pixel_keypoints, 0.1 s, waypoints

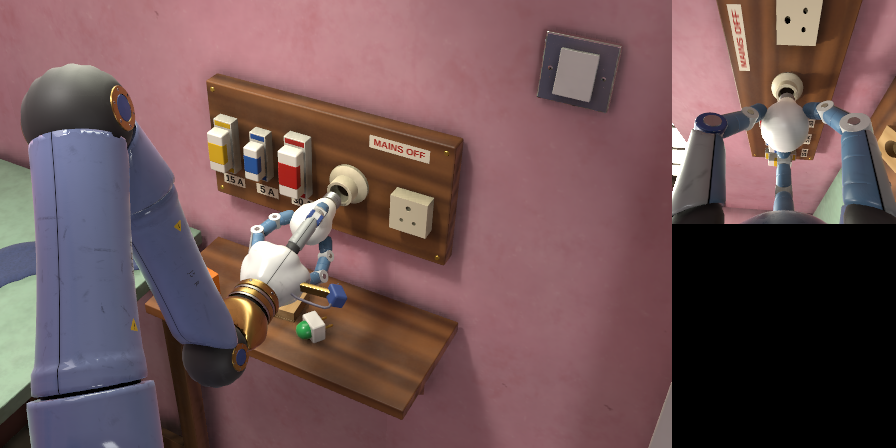R -34 1 1104, 41 -58 70, -41 57 71, 48, tips 0 -30 146, 28 16 147, -29 16 146. Camera 1672, 0 -80 -60

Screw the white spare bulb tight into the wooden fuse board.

R434583502483482506468515497t500513496i483490494m516491495
